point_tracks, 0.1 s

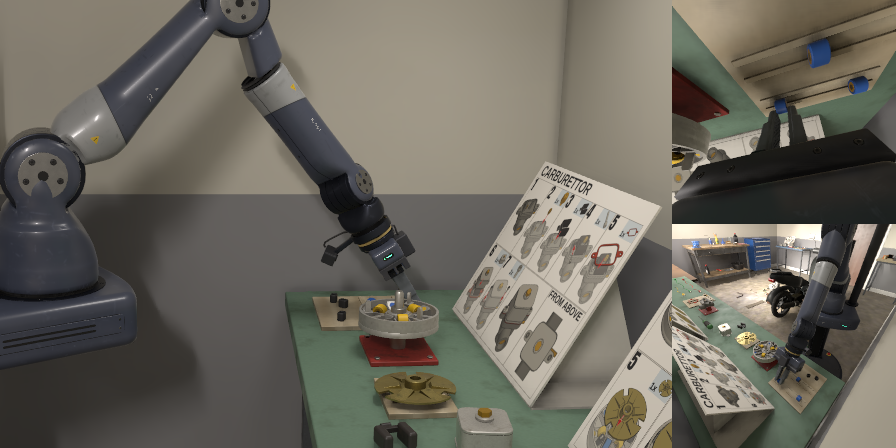R 130 129 1465, 50 83 23, -12 -20 97, 14. Camera 1276, 2 -98 -20
0: (377.3, 241.0, 1.437)
1: (415.0, 303.7, 1.448)
2: (410.9, 297.9, 1.481)

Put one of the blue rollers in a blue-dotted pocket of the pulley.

0: (377.4, 238.6, 1.436)
1: (414.8, 300.8, 1.450)
2: (411.4, 296.1, 1.477)
